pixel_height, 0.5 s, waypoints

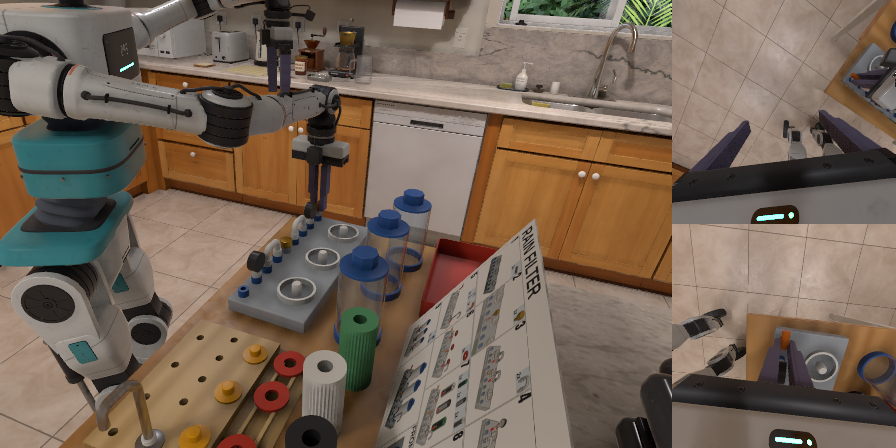R -19 463 967, 0 100 0, 93 0 -37, 14. L -145 241 1205, 0 100 0, 35 0 -94, 128. Base. Camera 536, 3 47 88, 100 -5 0

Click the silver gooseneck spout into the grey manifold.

R318199085500500500522 L278091295 B500500500
